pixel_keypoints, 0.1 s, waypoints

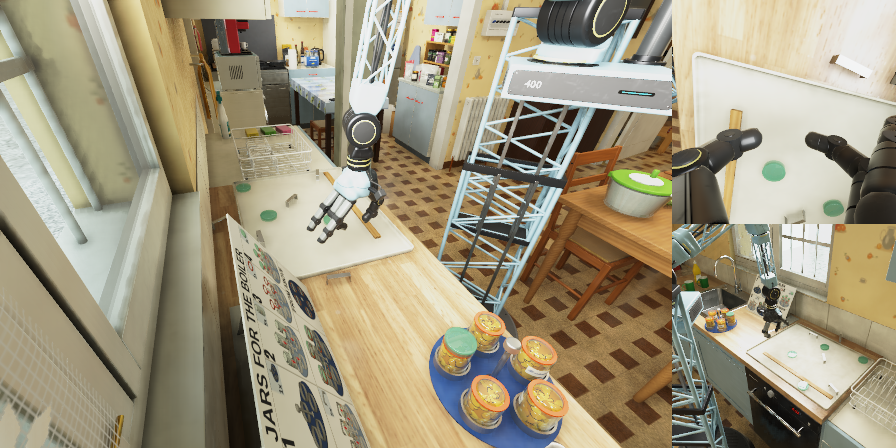R 54 -2 862, -2 81 58, -85 29 -44, 53, tips 0 -39 162, 30 125 157, 0 37 164, -30 124 157. Camera 589, 2 -82 -57

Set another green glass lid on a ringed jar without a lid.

R504430589514476584492487582t500501500i500499500m500500500r500500500
